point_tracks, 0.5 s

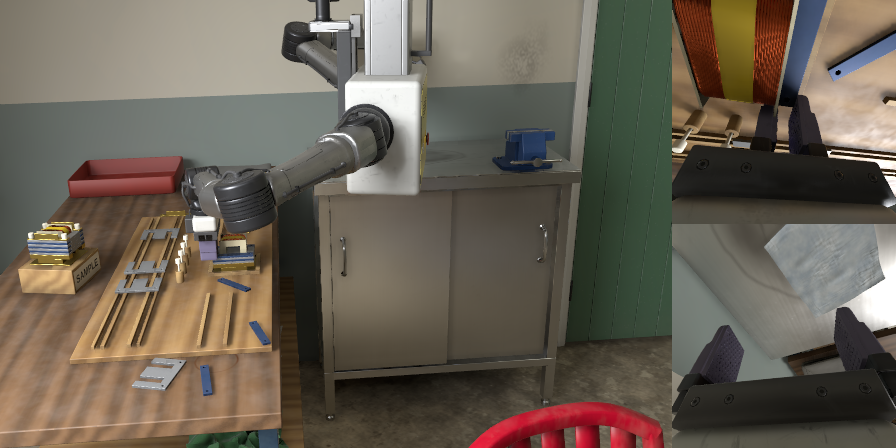R 187 -444 2408, 2 94 35, -16 34 -92, 94. L -298 68 1688, 2 94 35, 8 35 -94, 15. Base. Camera 703, -2 -94 -35
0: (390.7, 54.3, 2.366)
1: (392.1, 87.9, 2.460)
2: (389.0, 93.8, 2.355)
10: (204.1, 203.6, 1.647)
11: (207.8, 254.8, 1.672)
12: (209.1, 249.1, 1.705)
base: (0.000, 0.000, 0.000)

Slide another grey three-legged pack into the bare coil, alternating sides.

0: (390.7, 54.3, 2.366)
1: (392.1, 87.8, 2.460)
2: (389.1, 93.8, 2.355)
10: (201.5, 197.6, 1.644)
11: (204.2, 253.5, 1.643)
12: (207.6, 239.1, 1.727)
